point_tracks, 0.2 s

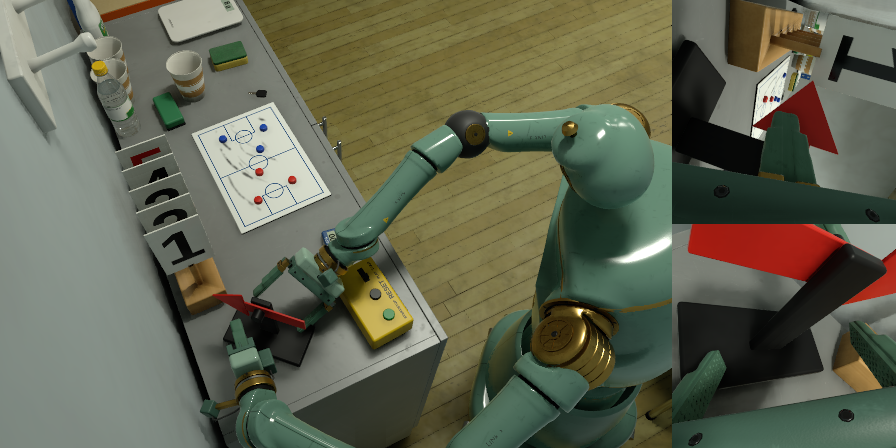R -108 167 1161, -72 68 17, -68 -63 -38, 110. L -183 192 1089, -33 -64 70, -11 -71 -70, 0. Camera 1958, -3 -53 -85
0: (323.5, 267.2, 1.141)
1: (303.2, 325.9, 1.186)
2: (256.1, 288.3, 1.137)
10: (251.3, 379.8, 1.005)
11: (234.9, 323.4, 1.082)
12: (237.4, 329.6, 1.096)

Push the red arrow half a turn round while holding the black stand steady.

0: (323.7, 268.4, 1.144)
1: (303.4, 326.8, 1.189)
2: (256.5, 289.3, 1.140)
10: (251.3, 380.2, 1.005)
11: (234.9, 323.7, 1.082)
12: (237.4, 330.1, 1.096)
